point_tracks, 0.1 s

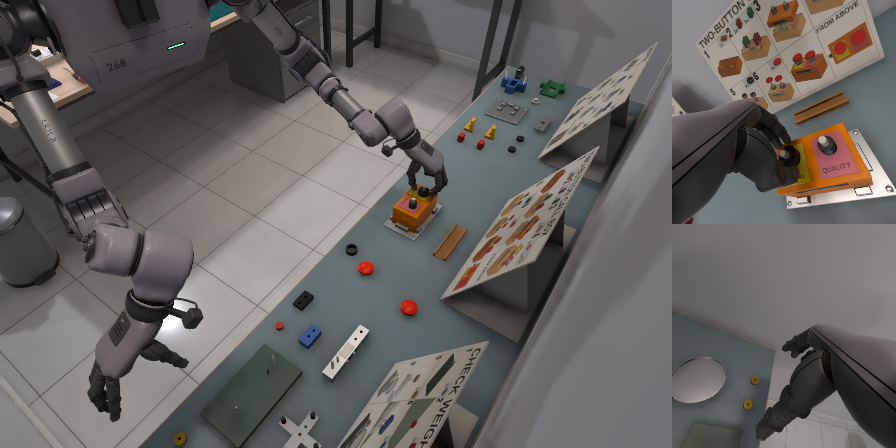R -296 253 706, 8 75 66, -76 48 -45, 96, tips 15 -12 123, 26 105 124, 5 106 125, -16 106 122, -40 102 103. L 238 -96 1221, 2 69 72, -93 -26 27, 34, tips 15 -23 124, 23 -72 126, 5 -72 125, -11 -40 66, -27 -37 59. Base. Camera 1720, -2 -68 -73
0: (115.9, 340.2, 0.627)
1: (180.4, 361.6, 0.732)
2: (110.5, 408.6, 0.680)
3: (0.015, -0.012, 0.123)
4: (0.026, 0.105, 0.124)
5: (0.005, 0.106, 0.125)
6: (-0.016, 0.106, 0.122)
7: (-0.040, 0.102, 0.103)
10: (428.7, 152.0, 1.134)
11: (413.0, 185.2, 1.228)
12: (432.6, 189.9, 1.214)
13: (0.015, -0.023, 0.124)
14: (0.023, -0.072, 0.126)
15: (0.005, -0.072, 0.125)
16: (-0.011, -0.040, 0.066)
17: (-0.027, -0.037, 0.059)
base: (0.000, 0.000, 0.000)

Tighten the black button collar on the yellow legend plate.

0: (116.0, 340.3, 0.627)
1: (180.5, 361.7, 0.731)
2: (110.5, 408.8, 0.680)
10: (428.7, 152.2, 1.134)
11: (413.5, 188.7, 1.219)
12: (433.1, 186.7, 1.222)
13: (0.015, -0.022, 0.124)
14: (0.022, -0.071, 0.126)
16: (-0.011, -0.040, 0.065)
17: (-0.027, -0.037, 0.060)
